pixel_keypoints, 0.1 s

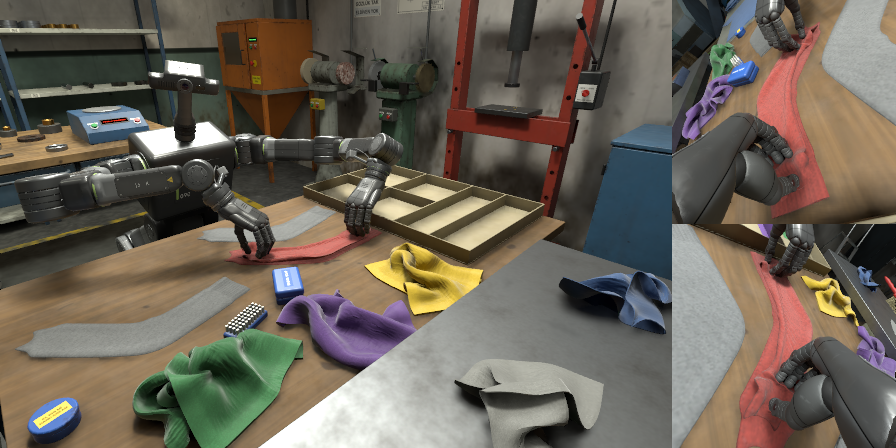R -196 63 957, 2 91 42, 100 1 -6, 20, tips 15 28 125, 21 64 125, 4 63 125, -12 63 122, -28 64 109. L 59 12 1057, 2 91 42, 62 -34 71, 21, tips 15 -28 125, 21 -64 125, 4 -64 125, -12 -63 122, -28 -65 109. Base. Camera 1272, -2 -91 -42

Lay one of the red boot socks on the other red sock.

R413470500406537501429538500t500488499i500508499m500510501r500506500l500506500 L522442503527500505516509500t500503500i500492500m500492500r500495500l500494500 B500500500
